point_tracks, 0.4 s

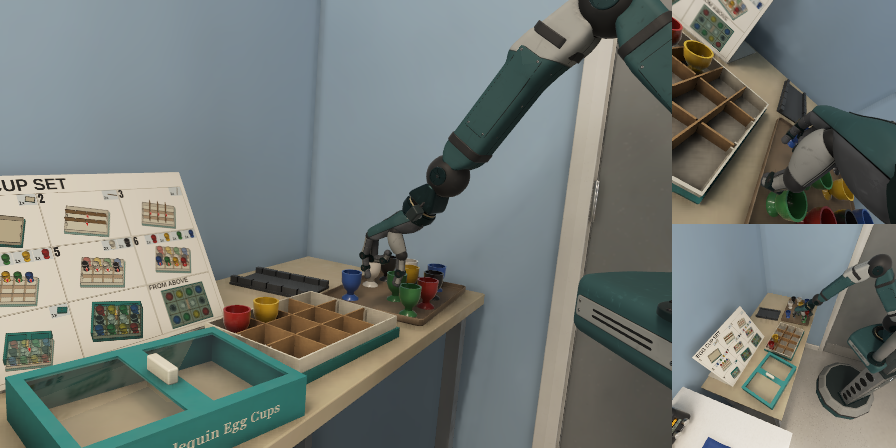R 89 101 1035, -7 98 16, -75 -16 64, 35, tips 15 12 124, 15 81 125, 6 44 74. Base. Camera 354, 6 -98 -16
0: (385.9, 214.2, 1.016)
1: (392.3, 278.0, 1.017)
2: (369.4, 271.7, 1.053)
3: (0.015, 0.012, 0.124)
4: (0.015, 0.081, 0.125)
5: (0.006, 0.044, 0.074)
base: (0.000, 0.000, 0.000)

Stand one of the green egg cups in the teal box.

0: (415.1, 212.9, 1.052)
1: (420.4, 274.7, 1.051)
2: (399.2, 268.3, 1.092)
